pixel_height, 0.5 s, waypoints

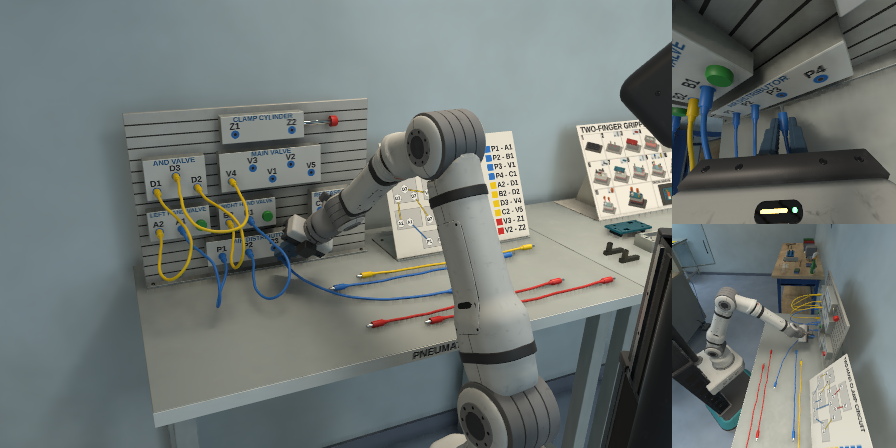R -124 539 1174, -64 64 43, 77 56 31, 13. Base. Camera 606, 0 37 93, 100 0 0

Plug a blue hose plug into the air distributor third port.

R279248068500500500487 B500500500
